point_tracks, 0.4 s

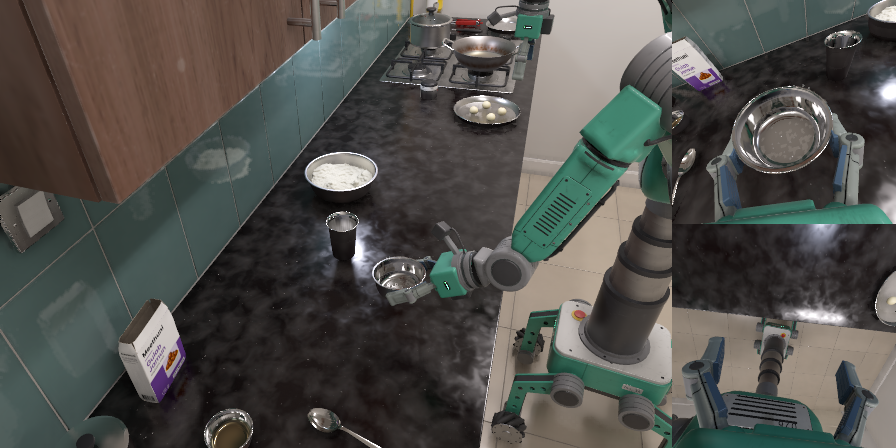R 443 -367 1223, 5 79 61, 43 -57 70, 116. L 125 110 973, -75 21 63, 46 -51 72, 88. Base. Camera 1669, -5 -79 -61
0: (530.5, 16.2, 1.149)
1: (516.0, 79.2, 1.175)
2: (526.2, 58.6, 1.270)
10: (458.1, 271.3, 0.898)
11: (411.2, 264.7, 1.012)
12: (390.2, 298.6, 0.934)
base: (0.000, 0.000, 0.000)

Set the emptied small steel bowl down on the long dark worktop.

0: (529.8, 16.2, 1.151)
1: (515.4, 79.1, 1.177)
2: (525.7, 58.5, 1.272)
10: (487.0, 332.4, 0.855)
11: (428.8, 319.0, 0.959)
12: (415.6, 359.5, 0.887)
base: (0.000, 0.000, 0.001)
